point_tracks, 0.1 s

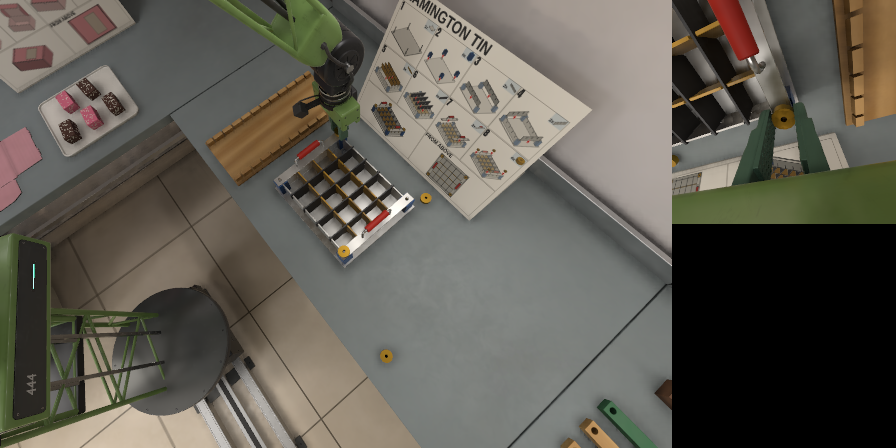R 9 -224 750, 8 31 95, -57 -77 29, 23. Base. Camera 1556, -7 -31 -95
0: (335.1, 98.6, 0.636)
1: (343.8, 138.3, 0.744)
2: (333.9, 126.5, 0.757)
base: (0.000, 0.000, 0.000)

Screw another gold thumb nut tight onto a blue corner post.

0: (334.8, 98.9, 0.636)
1: (342.2, 137.5, 0.745)
2: (334.9, 127.8, 0.755)
